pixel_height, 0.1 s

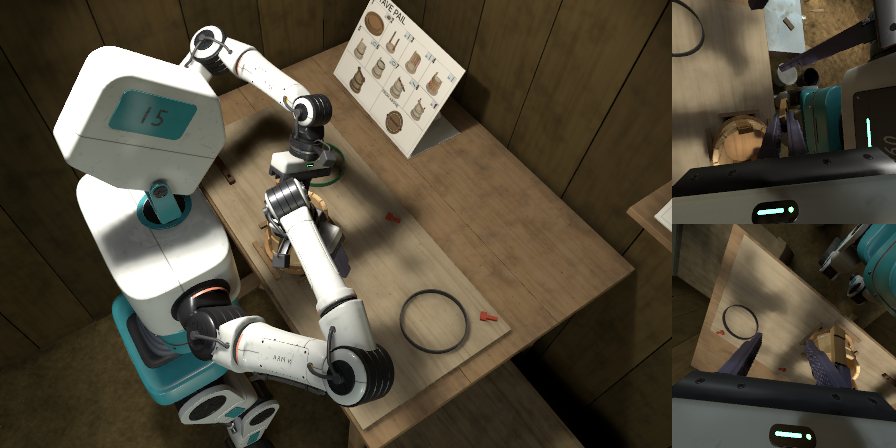R -18 1024 591, 23 97 10, -86 15 50, 80. L -97 1045 698, -20 87 -45, -74 -44 -51, 11. Base. Camera 1299, 0 83 56, 100 0 0

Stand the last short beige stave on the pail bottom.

R325261275500500500500 L276219242513509490489
